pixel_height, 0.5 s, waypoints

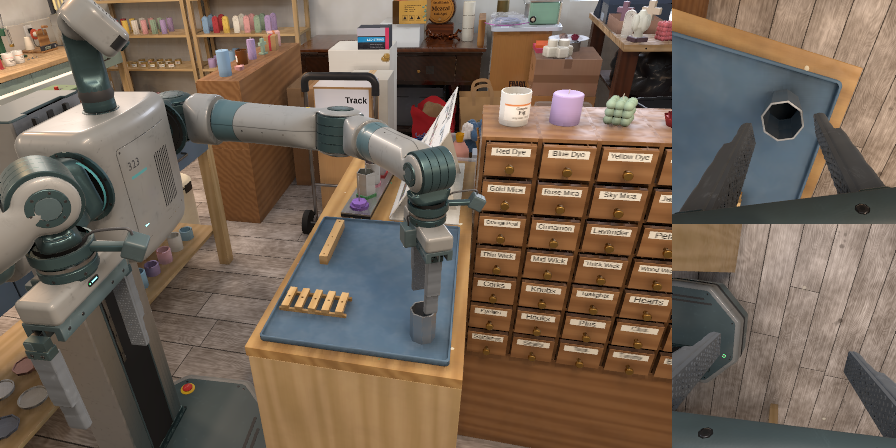R -318 477 465, 0 100 0, -18 0 -98, 128. L 133 604 757, 0 100 0, 18 0 -98, 62. Camera 715, -3 50 86, 100 6 0

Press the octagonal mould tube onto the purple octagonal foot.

R110373238500500500500 L422314059
